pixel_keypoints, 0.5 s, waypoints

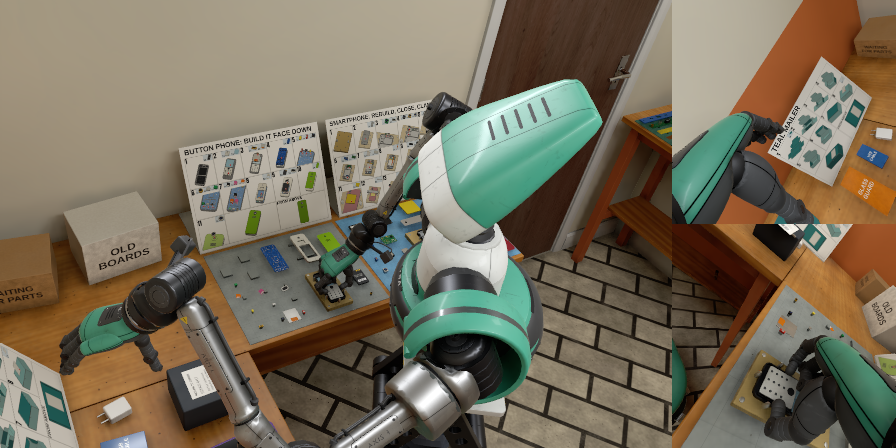R -9 182 1736, -12 78 61, -88 20 -44, 20, tips 18 22 107, 17 70 108, 6 44 67, -10 42 59, -21 40 54. L -326 201 960, -10 76 64, 99 13 0, 96, tips 15 12 123, 21 -106 124, 4 -106 125, -13 -107 122, -28 -104 102. Base. Camera 2098, 11 -76 -64

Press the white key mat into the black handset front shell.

R501549500503595501488603499t500497500i499503500m500500500r500499501l500500500 L271619500 B500500500
